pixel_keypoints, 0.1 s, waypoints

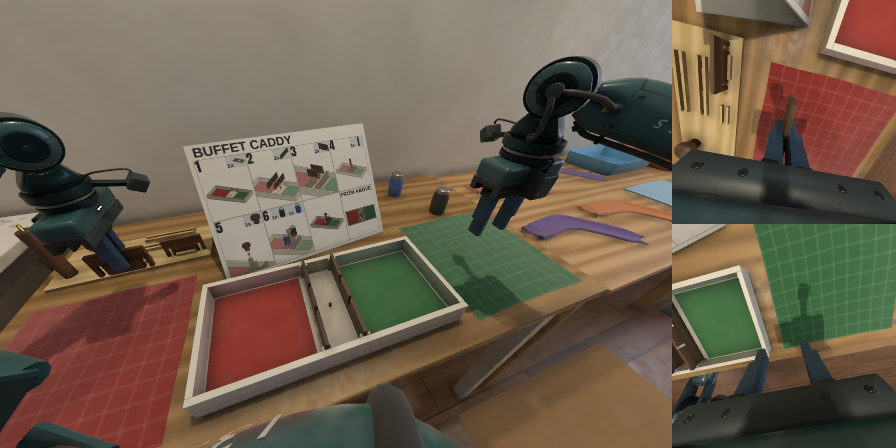R 271 1 397, 0 79 61, 95 -19 26, 45. L -383 66 399, 0 79 61, 33 58 -75, 5. Base. Camera 415, 0 -79 -61

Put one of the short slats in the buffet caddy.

R685402501636505502664494500 L262478417306573436310560429 B501500500
